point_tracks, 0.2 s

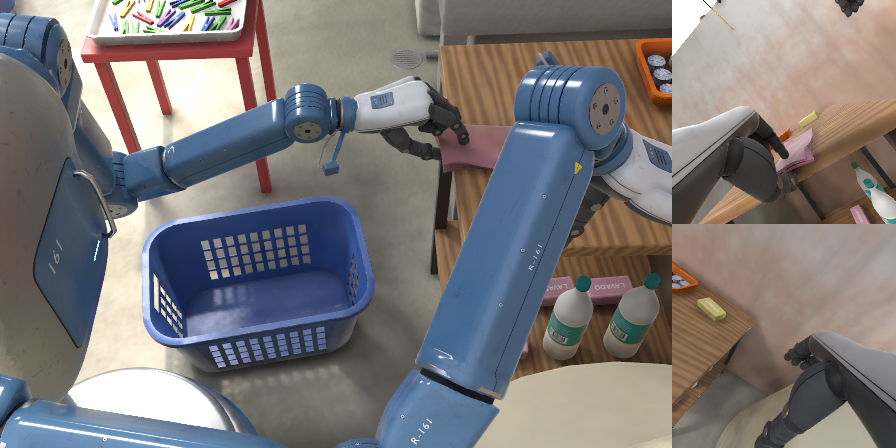R 365 15 934, 5 62 79, 100 -2 -4, 136, tips 21 -15 175, 30 148 177, 6 149 178, -18 150 173, -40 147 146. L 212 -147 1389, 72 38 57, -69 49 54, 15, tips 21 -40 176, 22 -92 178, 9 -61 106, -14 -57 94, -30 -56 85. Camera 1830, -5 -61 -79
0: (654.4, 170.9, 0.840)
1: (563.5, 236.7, 0.938)
2: (690.2, 233.8, 0.931)
3: (0.021, -0.015, 0.175)
4: (0.030, 0.148, 0.177)
5: (0.006, 0.149, 0.178)
6: (-0.018, 0.150, 0.173)
7: (-0.040, 0.147, 0.146)
10: (405.7, 113.9, 1.320)
11: (441.8, 149.0, 1.398)
12: (456.2, 138.8, 1.379)
13: (0.021, -0.040, 0.176)
14: (0.022, -0.092, 0.178)
15: (0.009, -0.061, 0.106)
16: (-0.014, -0.057, 0.094)
17: (-0.030, -0.056, 0.085)

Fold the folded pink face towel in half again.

0: (654.2, 170.8, 0.840)
1: (563.4, 236.6, 0.938)
2: (690.2, 233.6, 0.931)
10: (404.2, 114.2, 1.320)
11: (441.6, 148.4, 1.396)
12: (453.6, 139.9, 1.381)
13: (0.021, -0.044, 0.176)
14: (0.022, -0.087, 0.178)
15: (0.009, -0.061, 0.105)
16: (-0.014, -0.058, 0.094)
17: (-0.030, -0.055, 0.084)
